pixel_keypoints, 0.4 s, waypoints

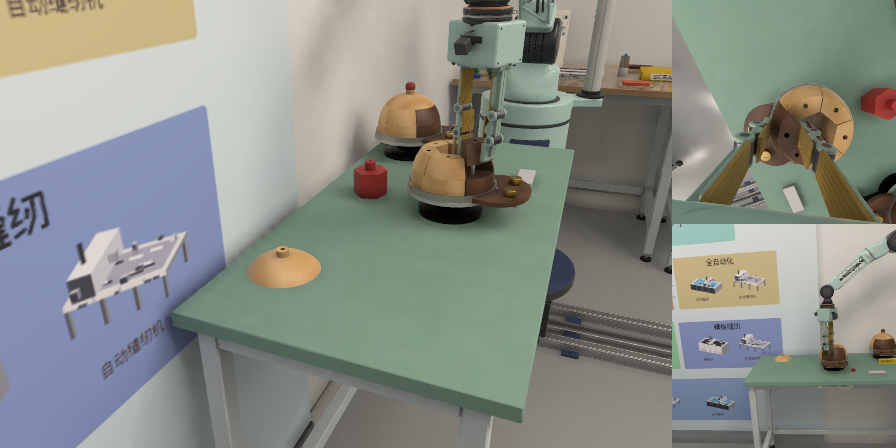R 285 -159 1125, 3 90 43, -59 -33 74, 47. Base. Camera 512, -2 -90 -43

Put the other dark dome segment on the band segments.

R642301504649394507627384501 B500500500
